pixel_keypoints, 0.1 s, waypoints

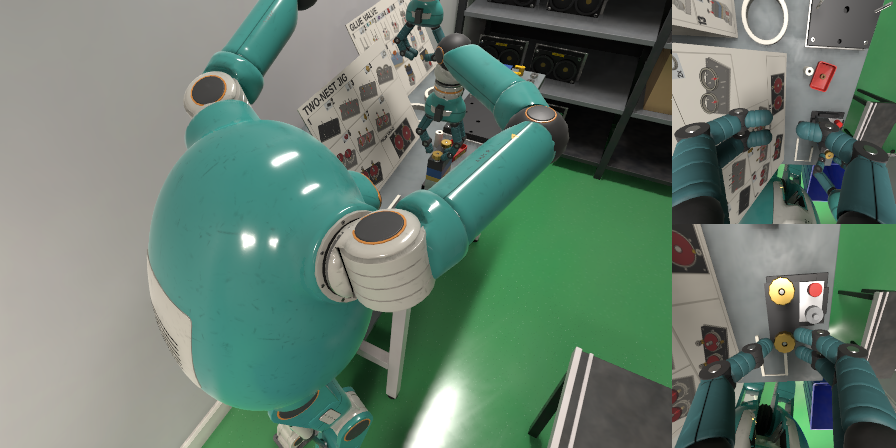R 241 -175 1057, 2 71 71, 85 36 -39, 23, tips 0 -21 146, 12 19 146, -12 20 147. L 212 -414 1133, 3 72 69, 85 34 -40, 23, tips 0 21 129, 12 -19 130, -12 -19 130. Base. Camera 1619, -4 -71 -70

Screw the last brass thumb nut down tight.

R608317496589385490611386502t500495499i500504500m500504500 L587180500588257501576253499t500500500i500500500m500500500 B499500500
